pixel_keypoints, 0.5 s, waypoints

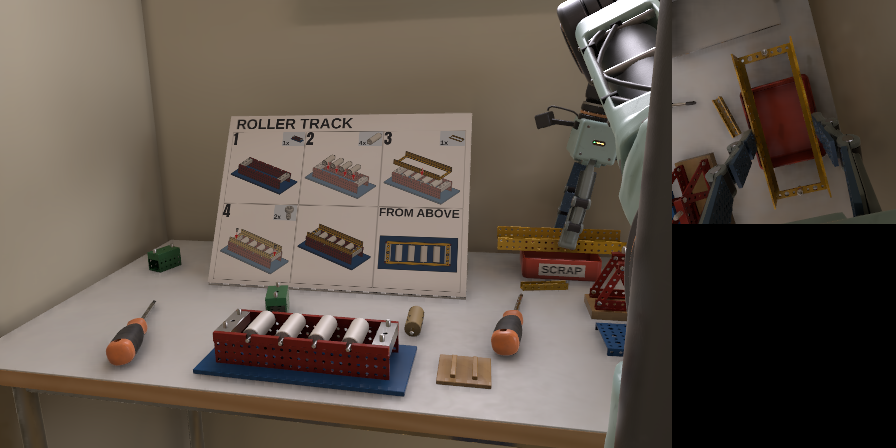R 382 9 980, -17 94 30, 24 -26 94, 73. Base. Camera 347, -3 -97 -26

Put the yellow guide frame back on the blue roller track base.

R751371488732487494726470483 B500500500
